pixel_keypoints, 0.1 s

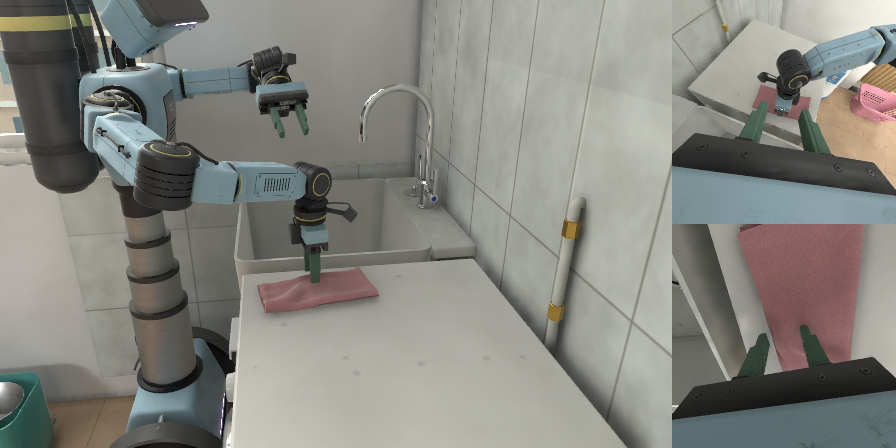R -52 103 1133, 1 91 40, 28 39 -88, 44. L -95 -208 1153, 31 84 -44, -94 18 -30, 44. Camera 1427, -1 -92 -40

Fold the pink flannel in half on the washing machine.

R474483494 L443300500
